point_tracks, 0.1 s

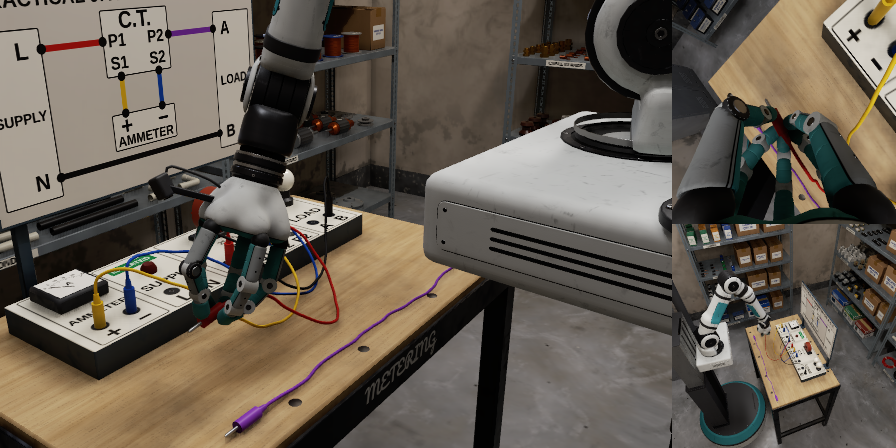R -130 96 788, -26 97 2, 58 14 80, 16, tips 0 -27 145, 11 -4 146, 6 8 145, -6 8 144, -11 -3 147. Base. Camera 1267, -1 -93 -36
0: (247.6, 205.5, 0.785)
1: (208.7, 307.3, 0.773)
2: (231.2, 308.7, 0.802)
3: (0.000, -0.027, 0.145)
4: (0.011, -0.004, 0.146)
5: (0.006, 0.008, 0.145)
6: (-0.006, 0.008, 0.144)
7: (-0.011, -0.003, 0.147)
base: (0.000, 0.000, 0.000)

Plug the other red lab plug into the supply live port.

0: (239.1, 246.3, 0.792)
1: (201.9, 347.9, 0.777)
2: (214.2, 348.8, 0.795)
3: (0.000, -0.011, 0.136)
4: (-0.020, 0.008, 0.119)
5: (-0.011, -0.011, 0.127)
6: (0.009, -0.010, 0.127)
7: (0.023, 0.007, 0.117)
